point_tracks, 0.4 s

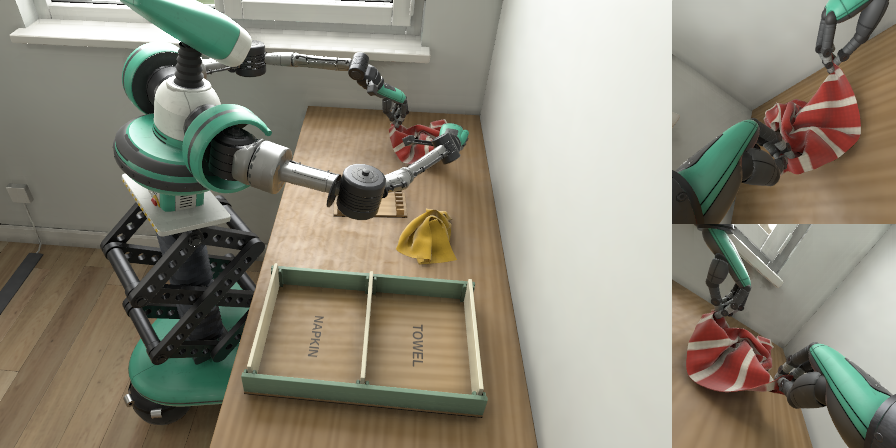R 320 -218 1613, 15 36 92, 27 -91 31, 0, tips 16 53 119, 24 58 126, 3 53 124, -12 51 122, -27 53 110. L 182 -317 1734, 5 75 66, -99 14 -8, 0, tips 12 -52 119, 24 -54 125, 3 -60 126, -13 -52 122, -28 -53 109. Base. Camera 975, 0 -75 -66
0: (446.6, 126.7, 1.502)
1: (444.2, 151.1, 1.610)
2: (445.6, 145.1, 1.616)
3: (0.016, 0.053, 0.119)
4: (0.024, 0.058, 0.126)
5: (0.003, 0.053, 0.124)
6: (-0.012, 0.051, 0.122)
7: (-0.027, 0.053, 0.110)
10: (393.8, 86.9, 1.655)
11: (389.9, 122.2, 1.733)
12: (396.1, 121.4, 1.735)
13: (0.012, -0.052, 0.119)
14: (0.024, -0.054, 0.125)
15: (0.003, -0.060, 0.126)
16: (-0.013, -0.052, 0.122)
17: (-0.028, -0.053, 0.109)
base: (0.000, 0.000, 0.000)

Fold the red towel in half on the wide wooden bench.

0: (446.5, 125.9, 1.501)
1: (444.3, 150.5, 1.608)
2: (445.8, 144.5, 1.615)
3: (0.020, 0.078, 0.103)
4: (0.019, 0.035, 0.115)
5: (0.004, 0.045, 0.120)
6: (-0.012, 0.052, 0.122)
7: (-0.028, 0.054, 0.109)
10: (394.1, 86.4, 1.653)
11: (390.1, 121.8, 1.732)
12: (396.4, 121.0, 1.734)
13: (0.020, -0.077, 0.103)
14: (0.020, -0.036, 0.115)
15: (0.005, -0.047, 0.120)
